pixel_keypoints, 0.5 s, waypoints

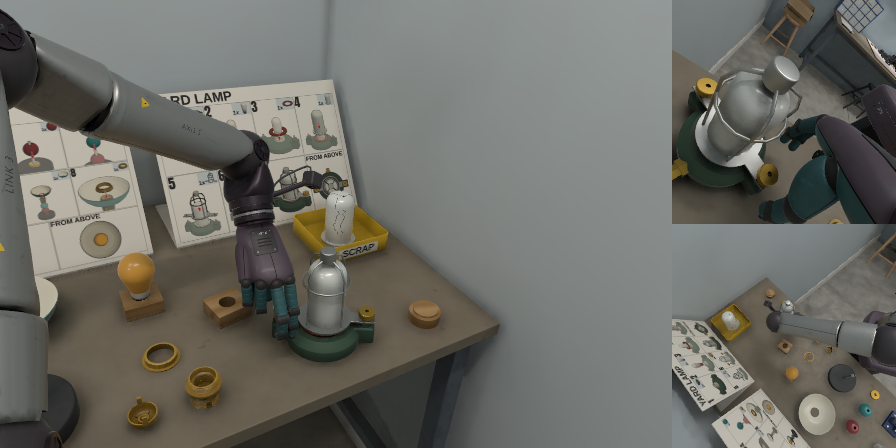R -90 132 754, -6 86 51, 39 49 -78, 74, tips 15 3 125, 24 94 126, 6 91 126, -10 40 66, -21 39 59. Camera 558, 6 -86 -50

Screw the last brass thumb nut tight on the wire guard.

R443522514442600502446643523t500512500i500484500m500487500r500500501l500500501
